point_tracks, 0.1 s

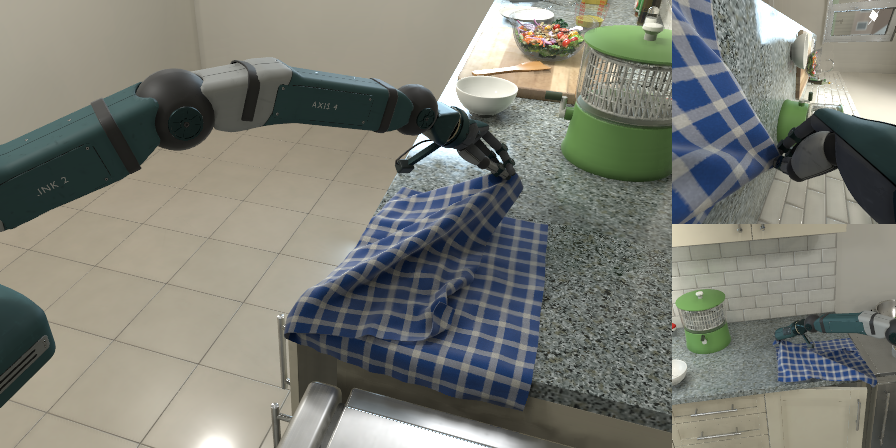R 289 -87 1063, 71 68 19, 32 -55 77, 0, tips 14 46 122, 21 56 126, 4 47 122. Camera 1523, 1 -84 -55
0: (456.2, 123.0, 1.041)
1: (502.8, 175.2, 1.056)
2: (504.1, 169.5, 1.071)
3: (0.014, 0.046, 0.122)
4: (0.021, 0.056, 0.126)
5: (0.004, 0.047, 0.122)

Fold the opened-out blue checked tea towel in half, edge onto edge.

0: (457.4, 123.0, 1.040)
1: (504.2, 175.1, 1.055)
2: (505.6, 169.4, 1.070)
3: (0.017, 0.059, 0.117)
4: (0.020, 0.041, 0.120)
5: (0.004, 0.048, 0.123)
